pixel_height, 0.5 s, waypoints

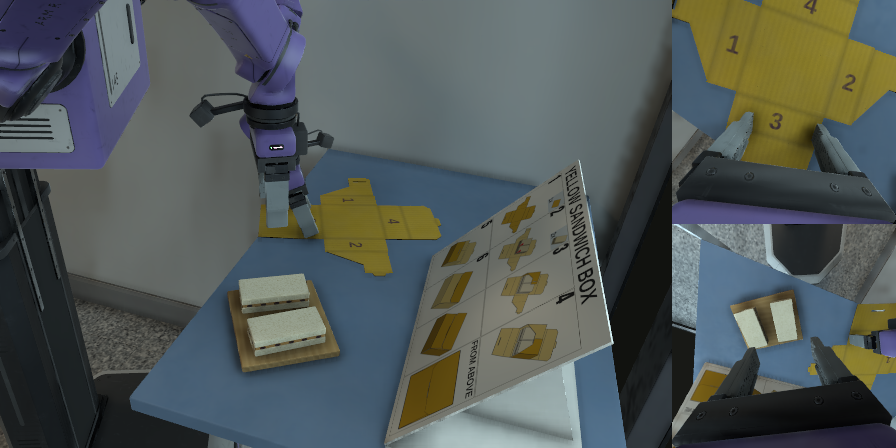R -68 403 693, 1 100 0, -23 0 97, 72. L -27 574 941, 35 93 7, 18 0 -98, 83. Base. Camera 592, 3 53 85, 100 -5 0

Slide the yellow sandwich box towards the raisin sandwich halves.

R272203189500500500500 L309211023500512501501 B500500500
